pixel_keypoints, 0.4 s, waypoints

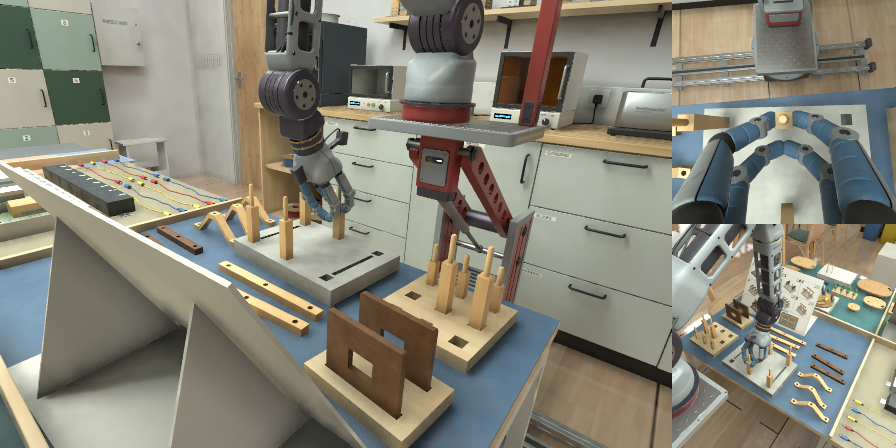R -6 -28 789, 28 73 62, 72 27 -64, 11, tips 18 -13 146, 18 14 147, -18 4 143, -18 -6 143. Base. Camera 356, 3 -93 -36

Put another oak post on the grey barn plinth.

R478407502493479497500483506t500523488i500467482m500477486r500523486
